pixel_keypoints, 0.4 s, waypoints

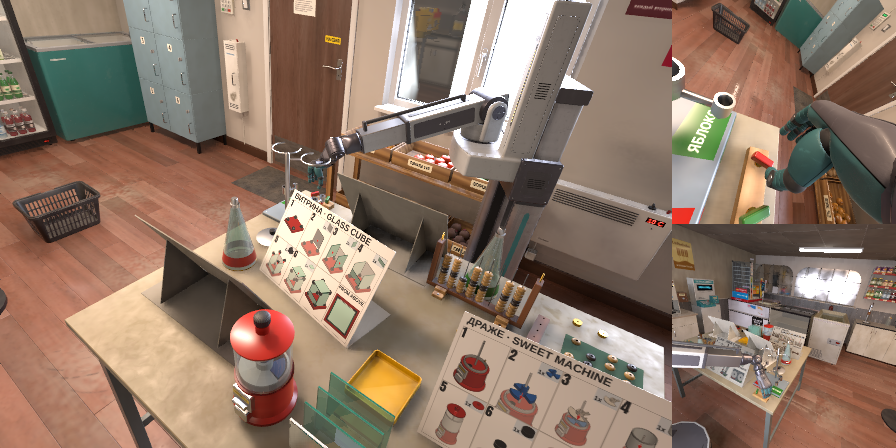R -91 -178 1653, -7 83 55, -55 -50 67, 54, tips 15 13 122, 21 82 123, 4 82 123, -12 83 120, -28 84 106. Base. Camera 845, 7 -83 -55

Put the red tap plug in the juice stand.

R479407504482448508475440500t500511500i500489500m500488500r500488500l500489502 B500500499
